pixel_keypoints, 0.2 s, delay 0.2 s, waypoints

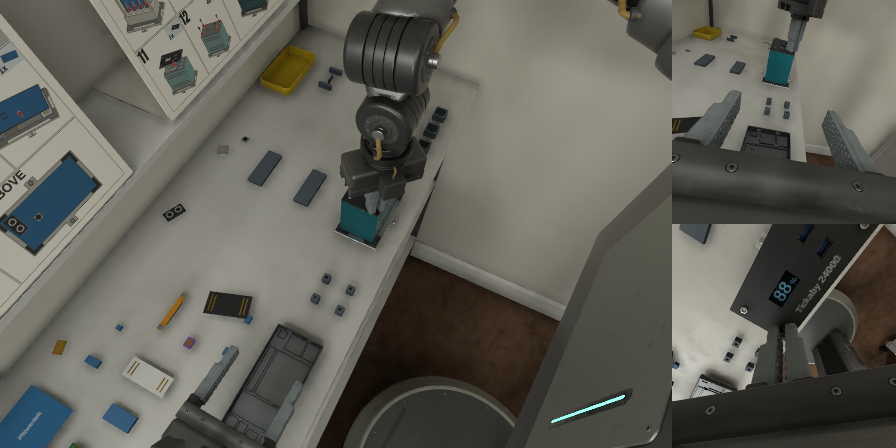R 63 -32 738, -3 51 86, 95 -27 19, 5. L -92 188 586, 45 -68 58, 89 40 -22, 84. Base. Camera 1585, 2 -51 -86

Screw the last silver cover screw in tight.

R546397500529464506548472494 L368858500 B500500501
